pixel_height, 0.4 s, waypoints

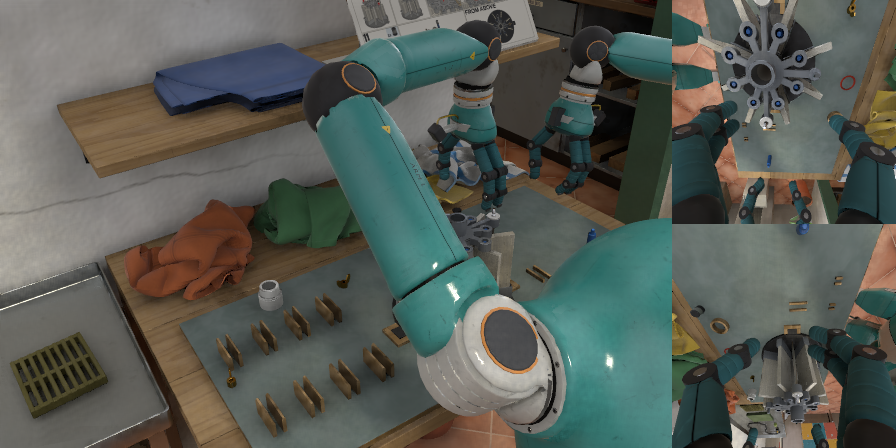R 356 560 1012, -22 97 -13, 51 0 -86, 53, tips 0 -36 145, 12 35 146, -12 35 146. L 188 513 921, 0 100 0, -50 0 86, 102, tips 0 61 146, 12 -59 147, -12 -59 147. Base. Camera 753, -3 53 85, 100 6 0

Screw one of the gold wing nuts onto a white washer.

R549178193500500500501t500500500i500501500m500501500 L429184240500493500473t500490500i500520500m500518500
